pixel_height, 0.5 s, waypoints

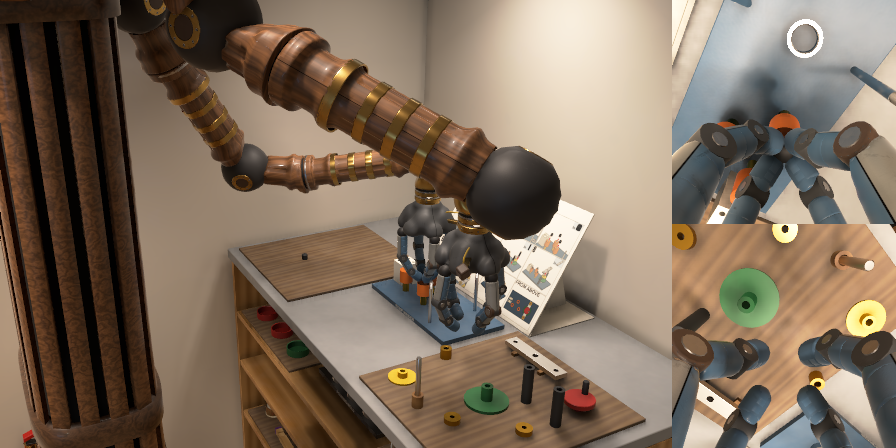R 241 665 1220, 0 100 0, -45 0 89, 40, tips 0 -30 179, 30 0 179, 0 30 179, -30 0 179. L 202 732 1562, 0 100 0, 20 0 -98, 10, tips 0 14 178, 14 0 178, 0 -15 178, -15 0 178. Base. Camera 826, 0 36 93, 100 1 0

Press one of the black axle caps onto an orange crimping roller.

R467317161500500500499t500500500i500500500m500500500r500500500 L423278078500500500490t500485491i479500487m501522486r519499488 B500500500
